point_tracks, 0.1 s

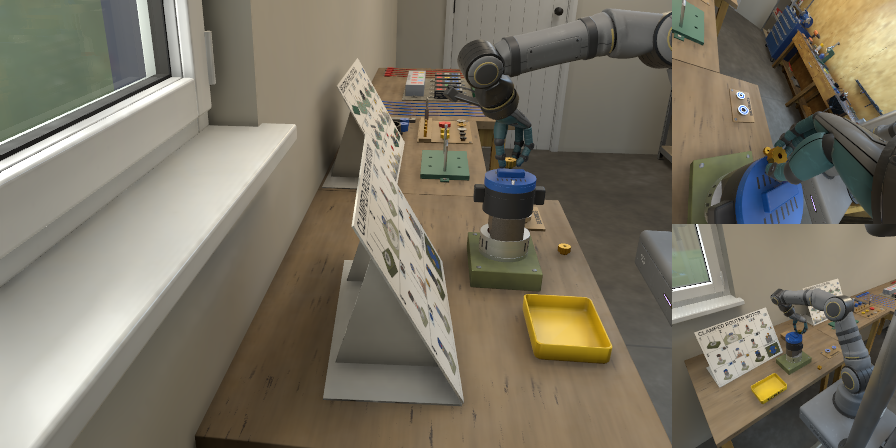R 324 -119 1172, 1 92 40, 85 -22 47, 20, tips 13 22 105, 18 55 106, 3 53 106. Base. Camera 575, -1 -91 -40
0: (515.4, 95.0, 1.124)
1: (501.0, 161.0, 1.163)
2: (516.4, 157.4, 1.182)
3: (0.013, 0.022, 0.105)
4: (0.018, 0.055, 0.106)
5: (0.003, 0.053, 0.106)
base: (0.000, 0.000, 0.000)

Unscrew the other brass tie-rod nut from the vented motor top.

0: (515.2, 95.2, 1.124)
1: (504.8, 160.7, 1.165)
2: (512.4, 158.1, 1.179)
3: (0.014, 0.034, 0.102)
4: (0.018, 0.049, 0.104)
5: (0.003, 0.051, 0.105)
base: (0.000, 0.000, -0.001)
